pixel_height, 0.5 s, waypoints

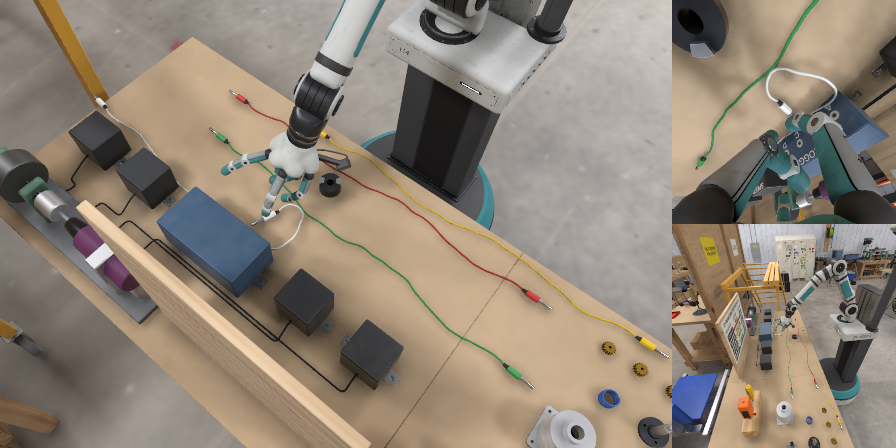R -105 926 579, -33 92 -20, -79 -39 -48, 121, tips 0 28 99, 15 -5 146, 36 50 151, -68 94 130, -15 -5 146. Base. Camera 1008, 1 88 48, 100 -1 0

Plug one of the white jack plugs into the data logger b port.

R269208032500502501491t500500500i500500500m492489498r499501499l500500500 B500500500
